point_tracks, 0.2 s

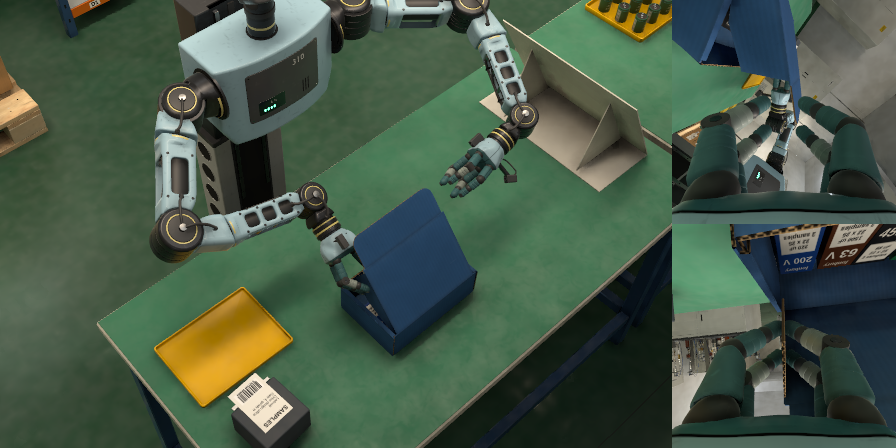R 63 133 1858, 56 83 -2, 80 -53 28, 0, tips 18 -6 130, 19 6 130, -19 6 130, -19 -6 130. L 262 -84 1916, -71 67 -19, 26 0 -97, 28, tips 18 22 131, 19 -22 131, -19 -22 131, -19 22 131. Base. Camera 2500, -1 -61 -80
0: (333.3, 238.7, 1.860)
1: (360.8, 287.9, 1.855)
2: (368.2, 282.8, 1.861)
3: (0.018, -0.006, 0.130)
4: (0.019, 0.006, 0.130)
5: (-0.019, 0.006, 0.130)
6: (-0.019, -0.006, 0.130)
10: (490.5, 149.2, 1.939)
11: (457.8, 184.6, 1.893)
12: (449.4, 185.5, 1.939)
13: (0.018, 0.022, 0.131)
14: (0.019, -0.022, 0.131)
15: (-0.019, -0.022, 0.131)
16: (-0.019, 0.022, 0.131)
base: (0.000, 0.000, 0.000)

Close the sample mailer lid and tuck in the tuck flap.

0: (333.3, 238.8, 1.860)
1: (360.8, 287.9, 1.855)
2: (368.2, 282.8, 1.861)
3: (0.019, 0.017, 0.116)
4: (0.019, -0.029, 0.105)
5: (-0.019, -0.029, 0.099)
6: (-0.019, 0.025, 0.107)
10: (486.8, 154.9, 1.947)
11: (455.2, 185.2, 1.886)
12: (443.6, 185.8, 1.930)
